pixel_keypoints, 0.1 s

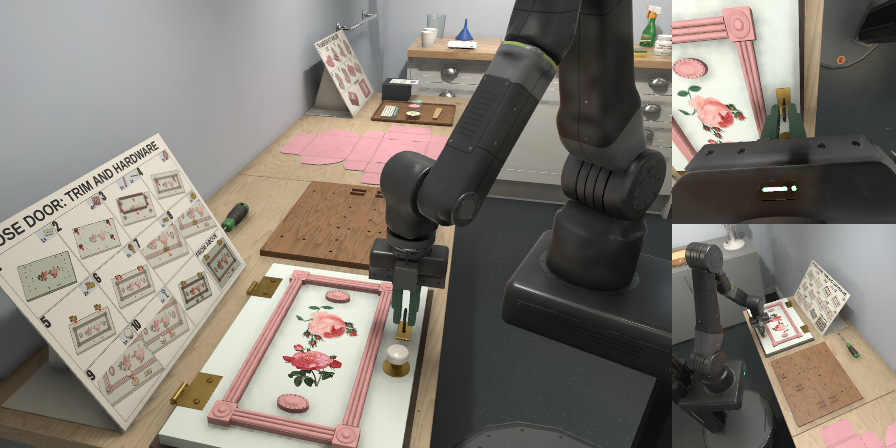R 107 142 817, 0 89 46, 97 11 -21, 12. Base. Camera 545, 0 -89 -46

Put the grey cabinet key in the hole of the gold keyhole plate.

R573524493545620499591630488 B500500500
